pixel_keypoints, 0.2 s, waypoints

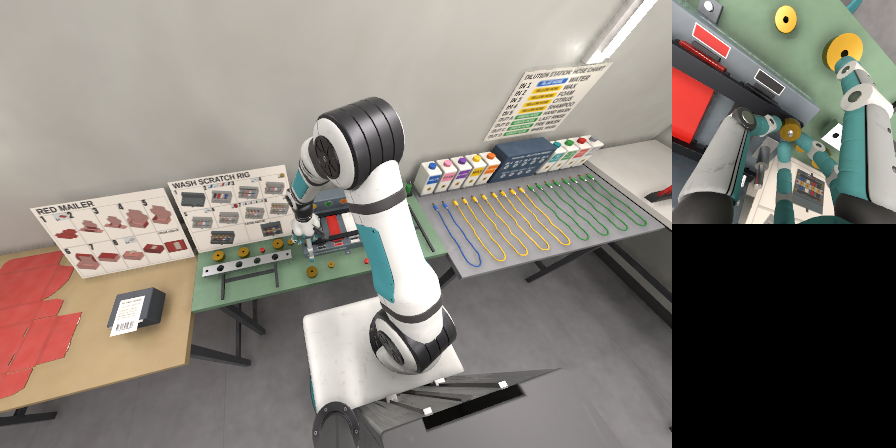R -112 59 893, -1 57 82, -100 -6 4, 25, tips 0 -19 145, 89 -29 145, 13 19 146, -12 17 146, -89 -29 145. Base. Head -14 54. Camera 837, 0 -58 -82

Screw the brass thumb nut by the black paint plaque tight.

R468497493475525490468522496t500502499i501500500m500497499r500500500 B499500501 E502500
